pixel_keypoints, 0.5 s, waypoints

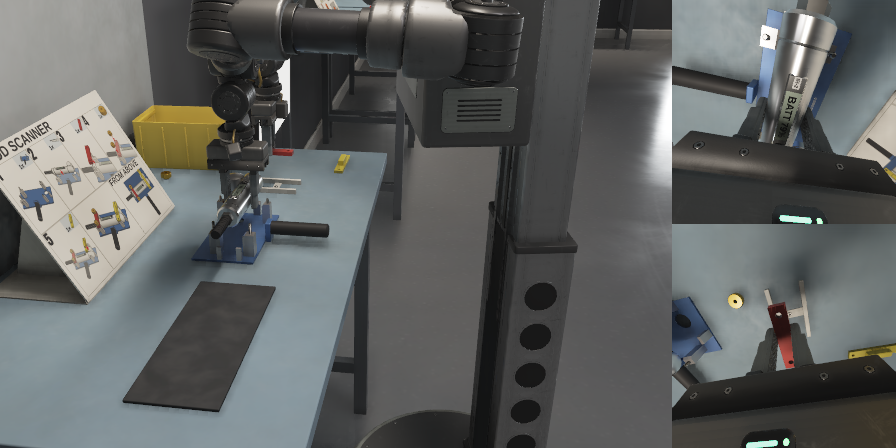R -156 -175 1674, 0 91 42, 16 -41 90, 19. L -188 -46 1428, 1 91 42, -99 -5 15, 43. Base. Camera 647, -1 -91 -42

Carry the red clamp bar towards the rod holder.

R430311500432388505434384495 L402396507393480506418482508 B500500500
